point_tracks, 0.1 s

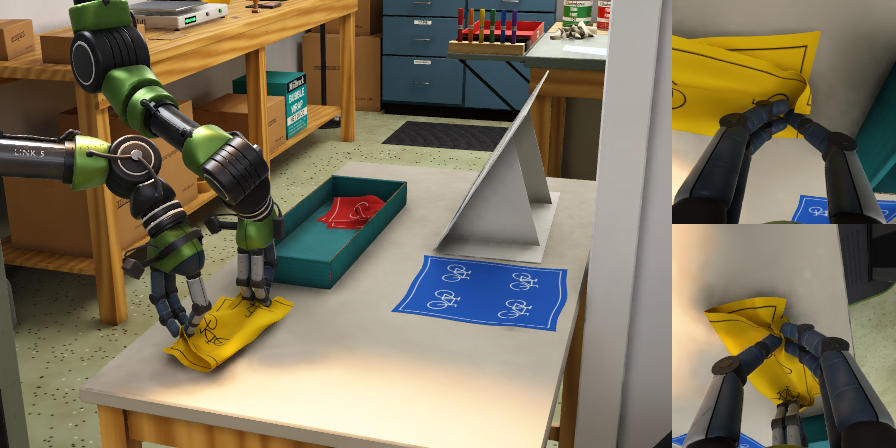R -218 143 1342, 3 93 38, -80 -20 57, 0, tips 0 -11 146, 12 5 148, -12 6 148. L -118 113 1472, 1 95 32, 33 -31 89, 0, tips 0 9 145, 12 -3 146, -12 -2 147. Base. Camera 621, -1 -94 -34
0: (174.2, 245.8, 1.297)
1: (187.5, 324.4, 1.336)
2: (177.7, 320.8, 1.348)
3: (0.000, -0.011, 0.146)
4: (0.012, 0.005, 0.148)
5: (-0.012, 0.006, 0.148)
10: (256.7, 222.6, 1.433)
11: (262.2, 292.5, 1.481)
12: (257.0, 297.3, 1.463)
13: (0.000, 0.009, 0.145)
14: (0.012, -0.003, 0.146)
15: (-0.012, -0.002, 0.147)
base: (0.000, 0.000, 0.000)

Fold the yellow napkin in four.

0: (174.3, 240.6, 1.287)
1: (189.3, 318.4, 1.331)
2: (179.1, 314.8, 1.342)
3: (0.000, -0.001, 0.142)
4: (0.012, -0.003, 0.144)
5: (-0.012, -0.003, 0.144)
10: (256.8, 222.8, 1.433)
11: (262.3, 292.6, 1.481)
12: (257.2, 297.4, 1.463)
13: (0.000, 0.003, 0.143)
14: (0.012, 0.002, 0.144)
15: (-0.012, 0.003, 0.144)
